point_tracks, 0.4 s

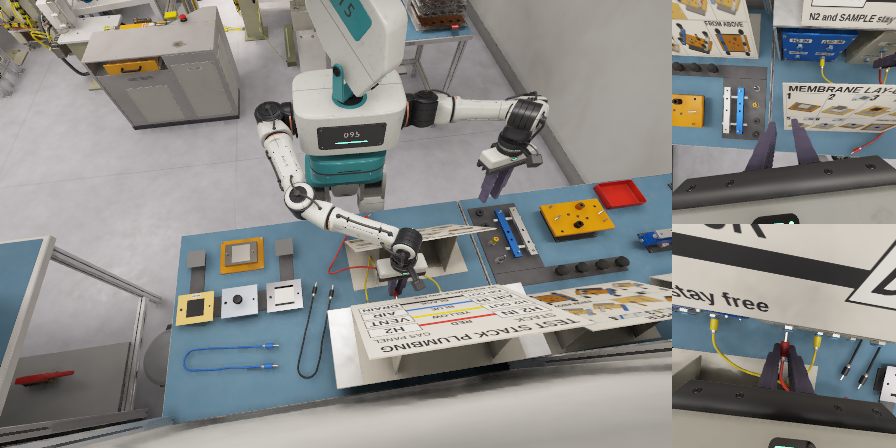R 183 206 939, 4 62 79, -99 15 -7, 14. L 446 -83 884, 8 63 78, -94 30 -14, 28. Base. Camera 1060, -1 -46 -89
0: (399.0, 270.4, 0.845)
1: (399.4, 288.6, 0.941)
2: (388.6, 290.4, 0.938)
10: (502.3, 162.3, 0.791)
11: (480.8, 196.9, 0.881)
12: (495.3, 192.1, 0.888)
base: (0.000, 0.000, 0.000)

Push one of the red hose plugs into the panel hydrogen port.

0: (398.5, 269.6, 0.842)
1: (396.7, 288.4, 0.938)
2: (390.3, 289.4, 0.936)
10: (502.2, 162.2, 0.791)
11: (480.8, 196.7, 0.881)
12: (495.2, 192.0, 0.888)
